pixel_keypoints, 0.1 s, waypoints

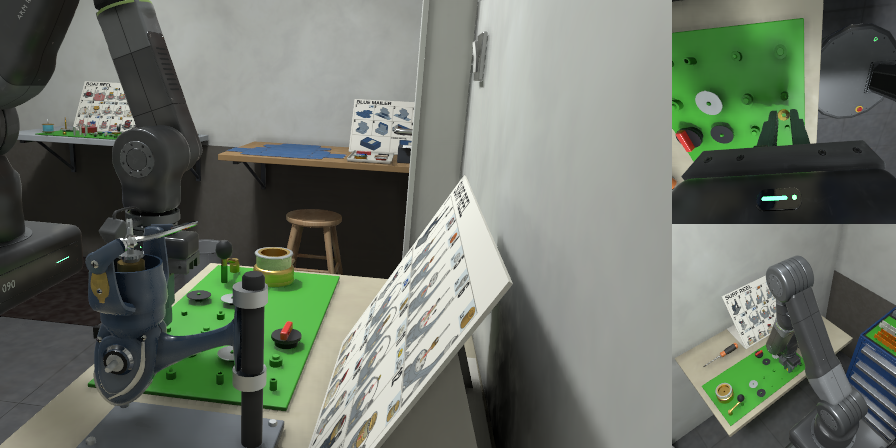R -251 128 788, -5 97 25, -99 -8 12, 17. Base. Camera 373, 5 -97 -25

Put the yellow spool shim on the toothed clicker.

R316459470329589472308586471 B501500501
